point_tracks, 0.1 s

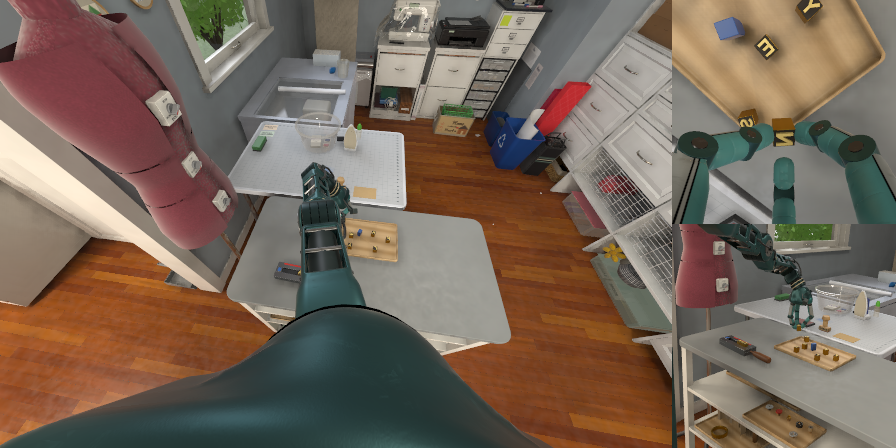R 2 -28 899, 1 58 81, -98 16 -11, 23, tips 0 -18 151, 15 9 155, -21 12 153. Base. Camera 1541, 0 -58 -82
0: (335.4, 195.6, 0.802)
1: (340.8, 215.1, 0.901)
2: (330.3, 216.8, 0.897)
3: (0.000, -0.018, 0.151)
4: (0.015, 0.009, 0.155)
5: (-0.021, 0.012, 0.153)
base: (0.000, 0.000, 0.000)

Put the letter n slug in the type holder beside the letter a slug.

0: (335.4, 195.3, 0.801)
1: (339.0, 215.2, 0.900)
2: (332.1, 216.3, 0.897)
3: (0.000, -0.015, 0.150)
4: (0.012, 0.007, 0.154)
5: (-0.022, 0.012, 0.153)
base: (0.000, 0.000, -0.001)
